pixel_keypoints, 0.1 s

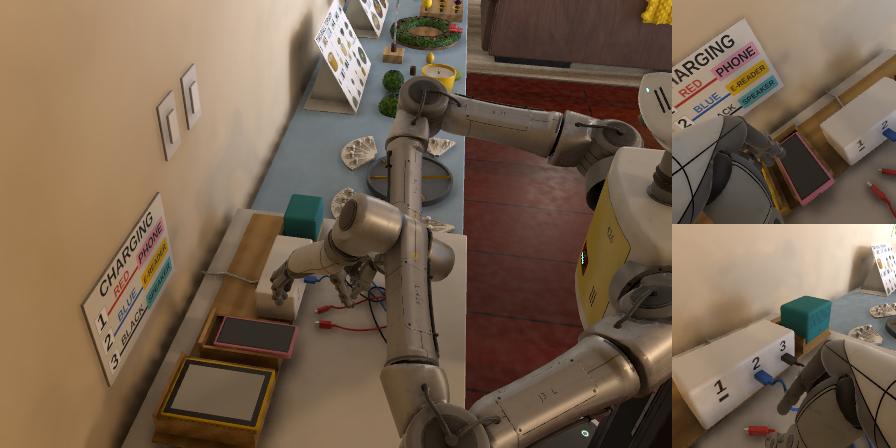R 15 140 1324, -58 72 38, -27 -61 75, 10, tips 15 32 134, 17 69 135, 6 47 80, -11 44 71. L -33 125 1120, 9 74 67, 96 11 -25, 104, tips 9 10 133, 25 -112 135, 7 -113 135, -11 -113 131. Base. Camera 1805, 2 -78 -63

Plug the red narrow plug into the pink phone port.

R539538501t500500500i500501500m500500500r500500501 L473532500 B500500500
